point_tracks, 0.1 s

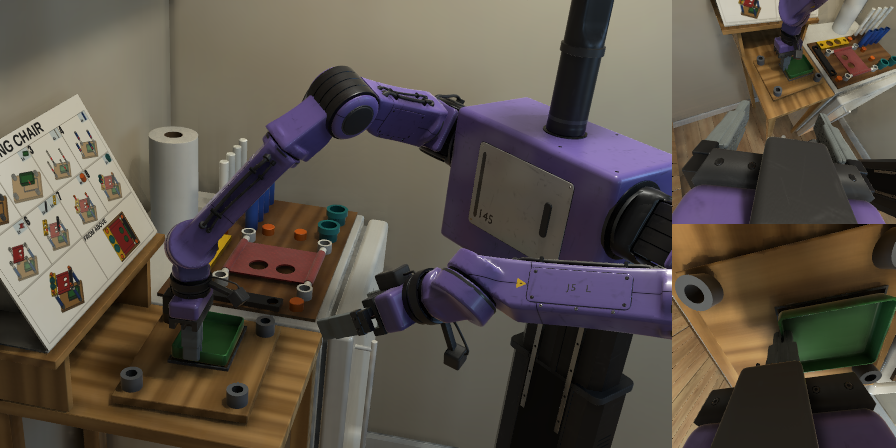R -249 221 1407, -6 90 43, 15 -42 89, 2. L 24 123 1107, -65 23 72, 66 -28 69, 94. Base. Camera 1735, 7 -90 -44
0: (190.6, 290.5, 1.355)
1: (189.5, 353.7, 1.397)
2: (193.4, 346.6, 1.417)
10: (416.3, 298.7, 1.021)
11: (378.9, 298.6, 1.147)
12: (324.6, 328.8, 1.068)
base: (0.000, 0.000, 0.000)

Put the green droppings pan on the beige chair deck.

0: (191.0, 295.1, 1.360)
1: (189.6, 357.3, 1.405)
2: (193.0, 350.7, 1.422)
10: (415.3, 298.5, 1.021)
11: (378.1, 298.5, 1.147)
12: (323.7, 328.7, 1.068)
